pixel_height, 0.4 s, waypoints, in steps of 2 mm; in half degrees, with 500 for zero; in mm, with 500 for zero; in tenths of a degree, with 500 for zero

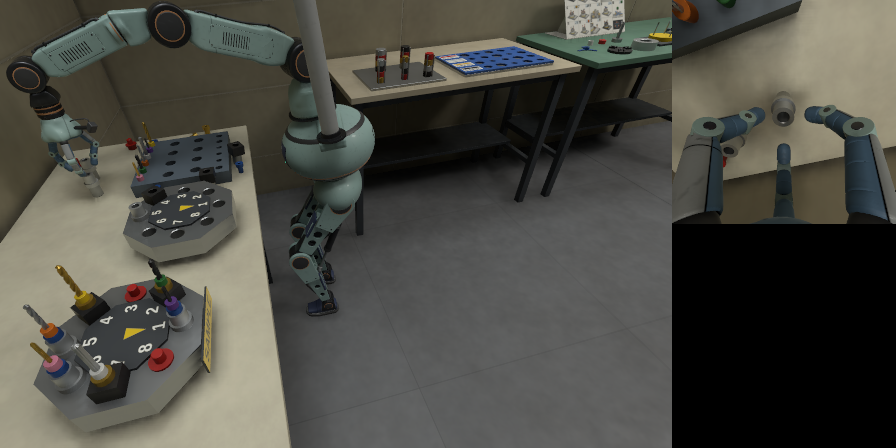R -748 477 882, 0 100 -1, -54 -1 -84, 52, tips 0 -33 147, 30 18 146, -30 17 147. Base. Camera 1437, -3 63 77, 100 5 0

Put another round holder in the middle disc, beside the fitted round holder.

R086173466500500500490t500504500i496498499m505498499 B500500500
